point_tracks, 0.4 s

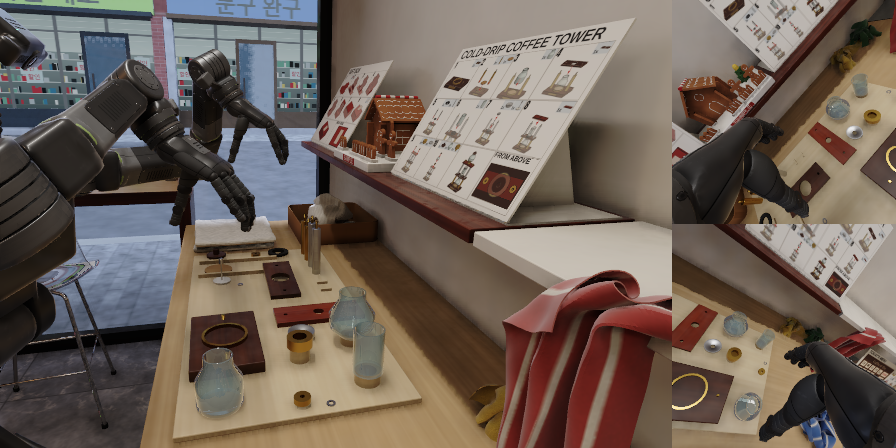R -200 -6 723, -3 96 28, 100 3 0, 96, tips 15 -12 123, 21 106 124, 4 106 125, -13 107 122, -28 104 102. L -183 -152 1041, -2 96 28, -100 -3 0, 96, tips 15 12 123, 21 -106 124, 4 -106 125, -13 -107 122, -28 -104 102. Base. Camera 1281, 2 -96 -27
0: (206.7, 143.8, 0.689)
1: (174.8, 217.9, 0.723)
2: (246.6, 220.0, 0.722)
3: (0.015, -0.012, 0.123)
4: (0.021, 0.106, 0.124)
5: (0.004, 0.106, 0.125)
6: (-0.013, 0.107, 0.122)
7: (-0.028, 0.104, 0.102)
10: (254.8, 104.2, 1.007)
11: (231.2, 157.1, 1.041)
12: (281.1, 158.3, 1.040)
13: (0.015, 0.012, 0.123)
14: (0.021, -0.106, 0.124)
15: (0.004, -0.106, 0.125)
16: (-0.013, -0.107, 0.122)
17: (-0.028, -0.104, 0.102)
base: (0.000, 0.000, 0.000)

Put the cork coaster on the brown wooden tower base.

0: (204.3, 140.9, 0.698)
1: (173.2, 214.7, 0.731)
2: (244.3, 216.2, 0.730)
10: (252.9, 103.7, 1.017)
11: (229.8, 156.3, 1.049)
12: (279.3, 157.3, 1.049)
base: (-0.002, 0.002, 0.001)
